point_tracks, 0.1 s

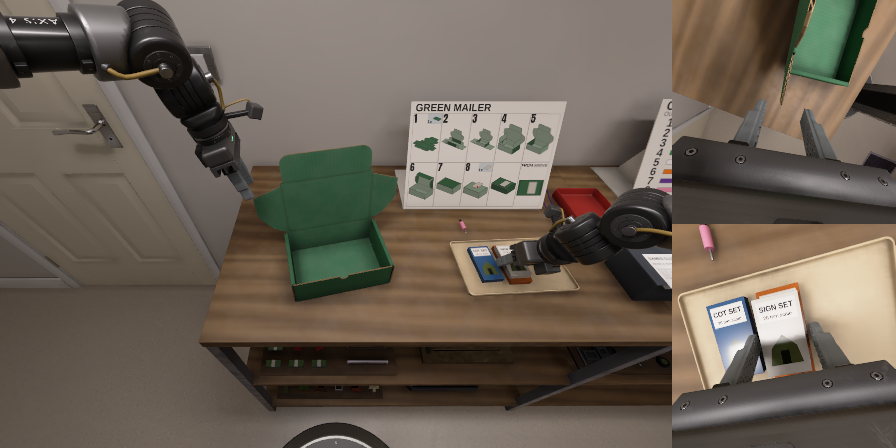R 444 93 713, -4 32 95, 100 -3 5, 62. L -187 -79 604, 25 65 72, 22 68 -70, 43. Base. Head 0 49. Camera 627, 0 -66 -75
0: (550.0, 249.3, 0.600)
1: (497.9, 261.2, 0.711)
2: (529.7, 260.1, 0.715)
10: (214.6, 135.7, 0.518)
11: (246.2, 194.6, 0.582)
12: (246.2, 176.7, 0.626)
base: (0.000, 0.000, 0.000)
head: (0.002, 0.849)

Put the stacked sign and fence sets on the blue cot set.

0: (550.7, 248.0, 0.598)
1: (499.3, 260.8, 0.710)
2: (531.6, 259.3, 0.713)
10: (215.6, 135.2, 0.519)
11: (247.0, 194.0, 0.583)
12: (246.9, 176.3, 0.627)
base: (0.000, 0.000, 0.001)
